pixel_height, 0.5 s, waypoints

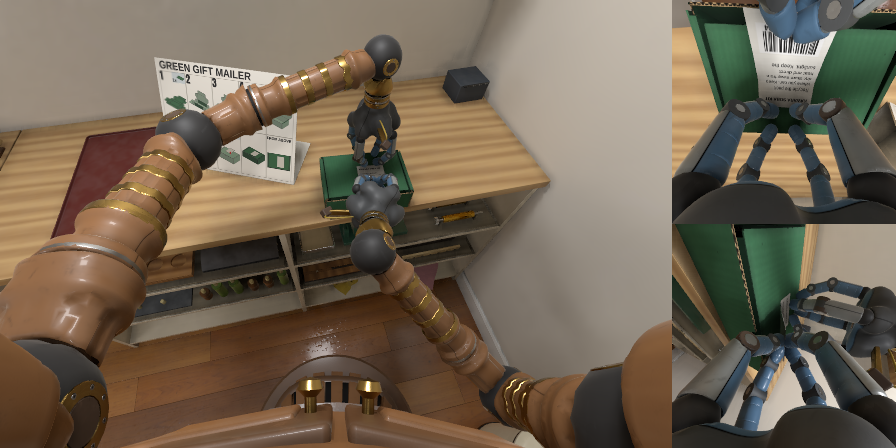R 105 590 498, 14 41 90, 65 -72 23, 3, tips 0 -11 178, 11 0 178, 0 12 178, -11 0 179. L 96 607 619, 0 100 2, -58 2 -81, 31, tips 0 25 179, 24 0 179, 1 -26 180, -26 -2 180. Base. Head 1 57. Camera 704, 0 84 54, 100 0 0

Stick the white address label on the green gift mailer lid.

R375184111500500500497t500508496i490499494m500489493r512500493 L368156094499500500501t500499500i500500500m503499501r498503501 B500500500
